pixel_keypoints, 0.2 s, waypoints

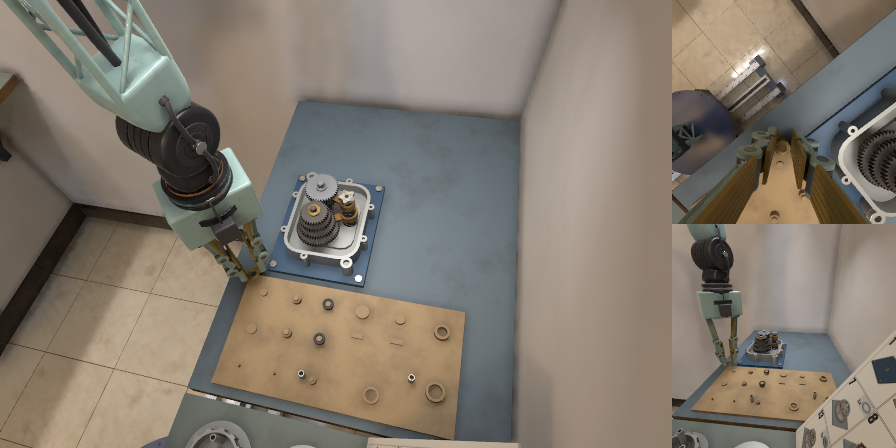R -158 72 791, 10 53 84, 86 -46 19, 23. Camera 733, -10 -53 -84

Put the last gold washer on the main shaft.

R391504495402563497421548495
